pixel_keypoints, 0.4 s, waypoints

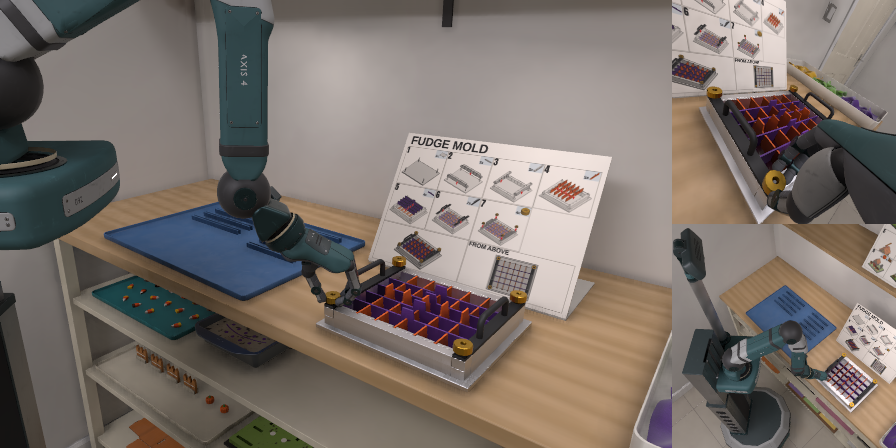R -5 117 873, 6 79 61, 98 7 -18, 17, tips 10 30 123, 23 64 125, 5 60 124. Base. Camera 1309, 0 -95 -33

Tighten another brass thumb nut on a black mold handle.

R496512516484603499509604505t500498500i499503500m500503500 B500500500
